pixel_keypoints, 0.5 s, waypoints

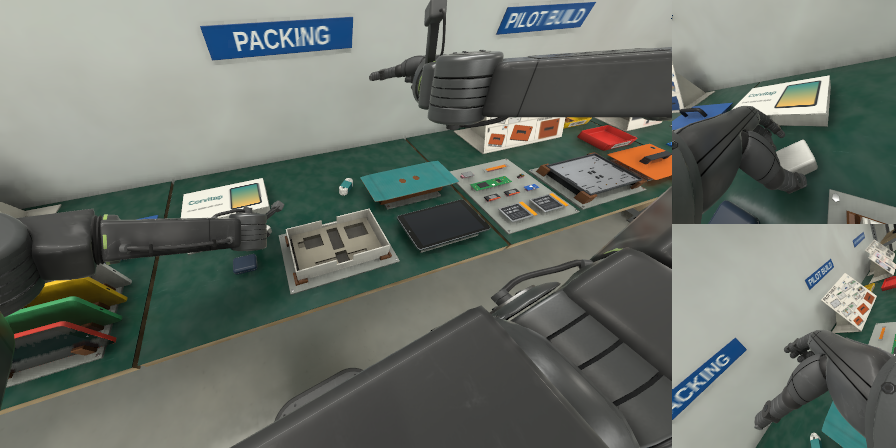R 106 -286 419, -65 -38 66, 74 -50 44, 81, tips 13 -10 103, 18 89 104, 3 89 105, -11 90 102, -24 88 86. L -219 10 624, 13 30 94, 83 48 -27, 38, tips 12 -5 104, 12 -74 105, 5 -36 62, -8 -34 56, -18 -33 50. Base. Camera 525, 0 -64 -77

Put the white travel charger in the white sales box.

R619262501537279500571263500 L400486526430514523416502519t500494500i500506500m500500500r500500500l500500500
